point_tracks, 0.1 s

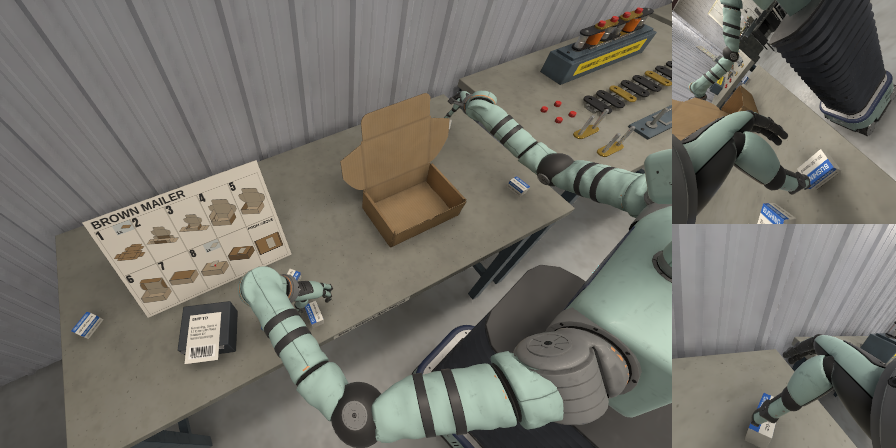R 416 -422 1235, -34 17 92, 41 -86 31, 78, tips 13 -6 105, 17 85 105, 4 85 105. L -54 196 831, 1 56 83, -89 38 -24, 55, tips 13 -5 105, 17 -73 105, 3 -73 105. Base. Camera 896, -2 -56 -83
0: (473.0, 89.3, 1.124)
1: (445.2, 117.3, 1.220)
2: (453.5, 97.0, 1.251)
3: (0.013, -0.006, 0.105)
4: (0.017, 0.085, 0.105)
5: (0.004, 0.085, 0.105)
10: (308.9, 282.8, 0.732)
11: (298.7, 309.7, 0.823)
12: (326.6, 296.4, 0.840)
13: (0.013, -0.005, 0.105)
14: (0.017, -0.073, 0.105)
15: (0.003, -0.073, 0.105)
base: (0.000, 0.000, 0.000)

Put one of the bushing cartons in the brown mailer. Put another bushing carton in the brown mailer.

0: (470.4, 98.0, 1.149)
1: (443.4, 124.7, 1.245)
2: (451.8, 104.6, 1.276)
10: (308.4, 288.1, 0.760)
11: (298.6, 313.2, 0.851)
12: (325.8, 301.1, 0.867)
13: (0.013, -0.006, 0.105)
